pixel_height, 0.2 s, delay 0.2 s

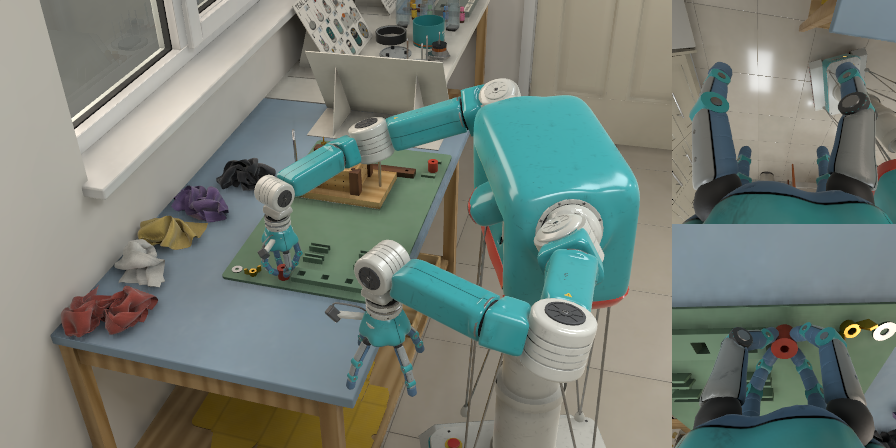R -195 1189 1547, 0 100 0, -42 0 91, 21, tips 0 -17 123, 18 0 123, 0 18 123, -17 0 123. L 28 1007 1024, 0 100 0, -54 0 84, 126, tips 0 73 123, 73 0 123, 0 -73 123, -73 0 123. Base. Camera 1224, -3 57 82, 100 6 0

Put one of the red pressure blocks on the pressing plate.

R281264045500500500485t500514493i481500490m500480489r519500490 L385364217 B500500500
